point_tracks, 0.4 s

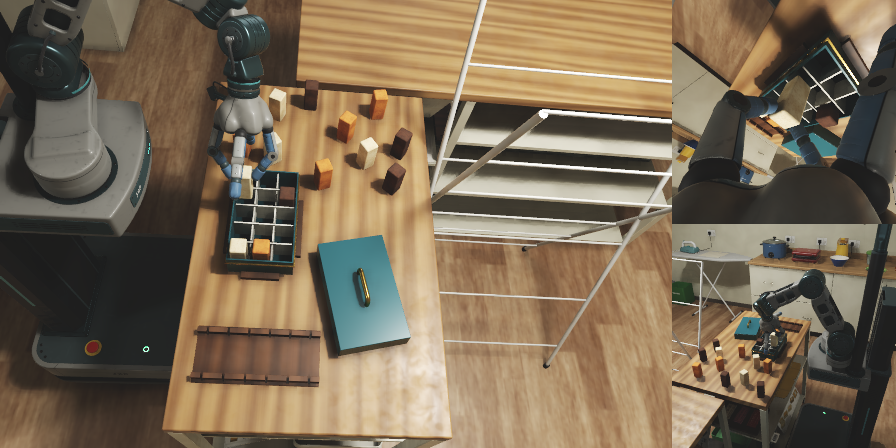R -186 -106 1038, -10 85 51, 99 7 8, 30, tips 0 -25 157, 126 0 136, 0 24 157, -126 0 136. Base. Camera 1011, 10 -49 -87
0: (242.7, 113.2, 0.977)
1: (229.9, 169.6, 1.037)
2: (254.8, 171.5, 1.040)
3: (0.000, -0.025, 0.157)
4: (0.126, 0.000, 0.136)
5: (0.000, 0.024, 0.157)
6: (-0.126, 0.000, 0.136)
base: (0.000, 0.000, 0.000)

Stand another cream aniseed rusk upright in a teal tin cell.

0: (243.8, 125.1, 1.005)
1: (235.2, 179.4, 1.067)
2: (252.2, 180.6, 1.069)
3: (0.000, -0.023, 0.157)
4: (0.127, 0.000, 0.136)
5: (0.000, 0.020, 0.156)
